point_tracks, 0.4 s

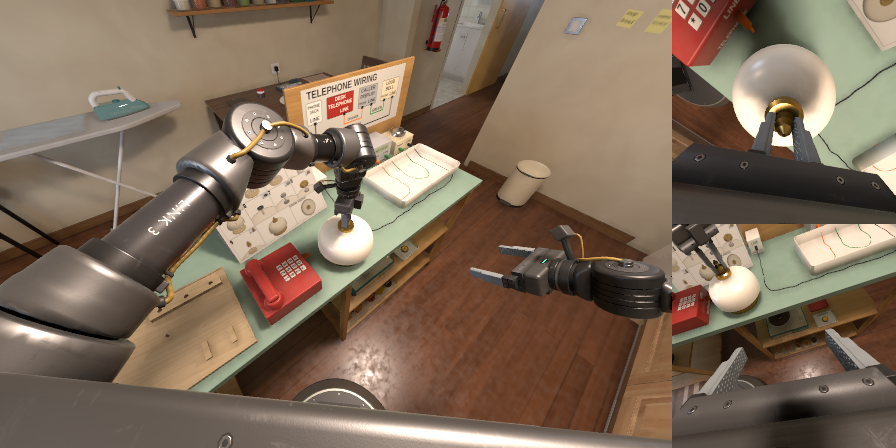R 382 91 551, -42 -6 91, 84 -41 36, 110. L 34 -12 732, 0 66 75, 31 -72 62, 24. Base. Head 5 49. Camera 702, 0 -66 -75
0: (553.9, 272.5, 0.443)
1: (474.1, 272.9, 0.528)
2: (505.0, 248.2, 0.575)
10: (346.8, 191.3, 0.641)
11: (347.3, 214.7, 0.746)
12: (343.5, 224.3, 0.718)
base: (0.000, 0.000, 0.000)
head: (0.079, 0.851)

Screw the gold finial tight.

0: (553.5, 272.3, 0.443)
1: (473.8, 272.7, 0.528)
2: (504.7, 248.0, 0.575)
10: (346.5, 191.5, 0.643)
11: (350.9, 218.4, 0.736)
12: (339.3, 220.6, 0.730)
